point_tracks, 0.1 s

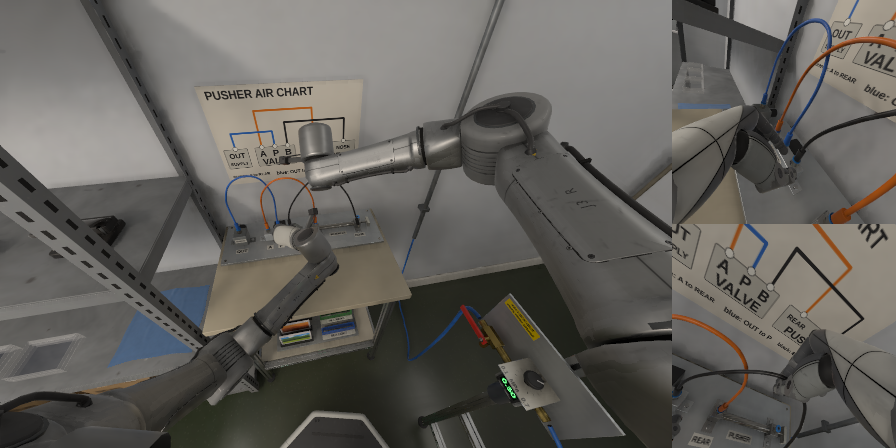R -49 -145 736, 7 60 80, -2 -80 60, 0, tips 17 44 135, 18 55 135, 7 48 67, -11 46 60. L -160 12 808, 5 -12 99, 100 2 -5, 12, tips 15 -31 134, 16 -71 135, 7 -47 80, -11 -43 71. Base. Head 3 44. Camera 670, 0 -72 -70
0: (315.0, 147.2, 0.641)
1: (320.1, 181.0, 0.730)
2: (320.2, 176.9, 0.742)
3: (0.017, 0.044, 0.135)
4: (0.018, 0.055, 0.135)
5: (0.007, 0.048, 0.067)
6: (-0.011, 0.046, 0.060)
10: (280.9, 231.5, 0.689)
11: (294.9, 226.4, 0.808)
12: (286.2, 226.2, 0.809)
13: (0.015, -0.031, 0.134)
14: (0.016, -0.071, 0.135)
15: (0.007, -0.047, 0.080)
16: (-0.011, -0.043, 0.071)
base: (0.000, 0.000, 0.000)
head: (0.054, 0.769)

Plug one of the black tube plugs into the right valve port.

0: (315.2, 146.3, 0.644)
1: (320.1, 180.1, 0.734)
2: (320.0, 176.0, 0.746)
3: (0.019, 0.059, 0.130)
4: (0.021, 0.041, 0.131)
10: (286.3, 231.9, 0.686)
11: (303.6, 226.2, 0.800)
12: (295.0, 225.5, 0.805)
13: (0.015, -0.030, 0.134)
14: (0.016, -0.070, 0.135)
